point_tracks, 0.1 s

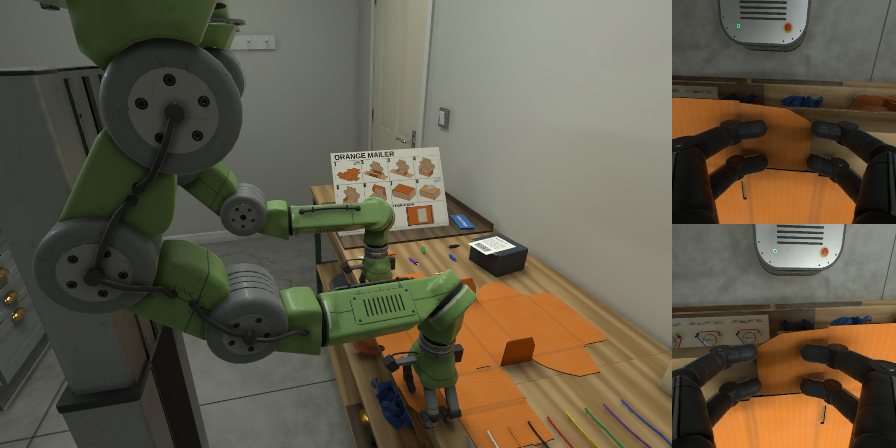R 169 337 706, 0 87 49, -22 -48 85, 38, tips 19 -31 132, 18 23 129, -18 23 129, -18 -30 131. L 105 216 974, 3 94 34, -22 -33 92, 38, tips 18 31 131, 18 -23 129, -18 -23 129, -18 30 130. Base. Camera 1464, -2 -91 -42
0: (432.4, 356.3, 0.647)
1: (430.8, 414.3, 0.681)
2: (417.8, 387.3, 0.731)
3: (0.019, -0.031, 0.132)
4: (0.018, 0.023, 0.129)
5: (-0.018, 0.023, 0.129)
6: (-0.018, -0.030, 0.131)
10: (375.2, 264.0, 0.933)
11: (371.5, 299.4, 1.001)
12: (378.6, 311.2, 0.948)
13: (0.018, 0.031, 0.131)
14: (0.018, -0.023, 0.129)
15: (-0.018, -0.023, 0.129)
16: (-0.018, 0.030, 0.130)
base: (0.000, 0.000, 0.000)

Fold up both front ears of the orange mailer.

0: (433.1, 355.0, 0.646)
1: (430.2, 411.0, 0.684)
2: (418.2, 385.6, 0.729)
3: (0.019, -0.029, 0.131)
4: (0.018, 0.022, 0.129)
5: (-0.018, 0.021, 0.128)
6: (-0.018, -0.023, 0.129)
10: (375.1, 263.0, 0.932)
11: (372.0, 299.7, 0.996)
12: (378.7, 310.3, 0.945)
13: (0.018, 0.029, 0.131)
14: (0.018, -0.022, 0.129)
15: (-0.018, -0.022, 0.128)
16: (-0.018, 0.023, 0.129)
